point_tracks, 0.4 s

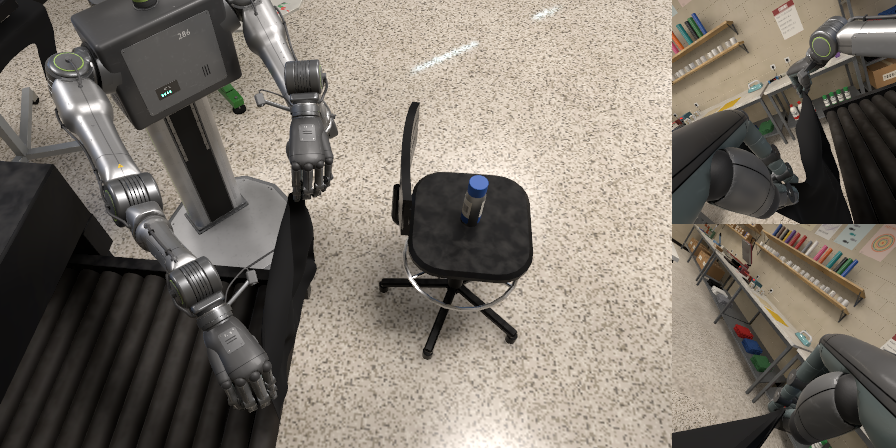R -128 314 993, 23 82 52, 52 35 -78, 0, tips 14 48 148, 26 58 149, 5 58 149, -15 58 145, -33 59 130. L -80 -70 1184, -6 78 62, -16 -62 77, 0, tips 18 -47 149, 25 -62 150, 5 -57 150, -15 -57 145, -33 -60 130. Camera 2145, -7 -57 -82
0: (245.1, 347.1, 0.930)
1: (263.7, 389.0, 1.001)
2: (268.2, 395.5, 0.985)
3: (0.014, 0.048, 0.148)
4: (0.026, 0.058, 0.149)
5: (0.005, 0.058, 0.149)
6: (-0.015, 0.058, 0.145)
7: (-0.033, 0.059, 0.130)
10: (299.6, 144.2, 1.109)
11: (298.2, 189.0, 1.192)
12: (299.2, 194.2, 1.176)
13: (0.018, -0.047, 0.149)
14: (0.025, -0.062, 0.150)
15: (0.005, -0.057, 0.150)
16: (-0.015, -0.057, 0.145)
17: (-0.033, -0.060, 0.130)

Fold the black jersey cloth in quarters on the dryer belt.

0: (248.0, 356.9, 0.962)
1: (267.9, 396.4, 1.033)
2: (272.6, 402.6, 1.017)
3: (0.019, 0.065, 0.142)
4: (0.024, 0.050, 0.146)
5: (0.005, 0.054, 0.148)
10: (300.5, 157.1, 1.145)
11: (302.1, 200.7, 1.225)
12: (303.4, 205.6, 1.209)
13: (0.019, -0.066, 0.143)
14: (0.024, -0.051, 0.146)
15: (0.005, -0.052, 0.147)
17: (-0.032, -0.060, 0.130)
